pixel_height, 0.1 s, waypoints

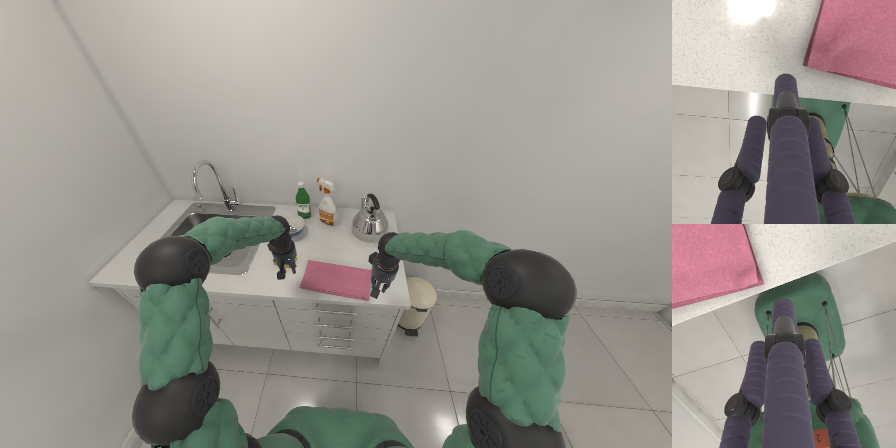R 161 723 459, 0 100 9, 99 -1 11, 30. L -183 722 534, 1 100 9, 87 -5 50, 30. Camera 856, 0 67 74, 100 0 0

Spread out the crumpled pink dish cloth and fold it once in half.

R385281157499500500500 L284263157500500500500
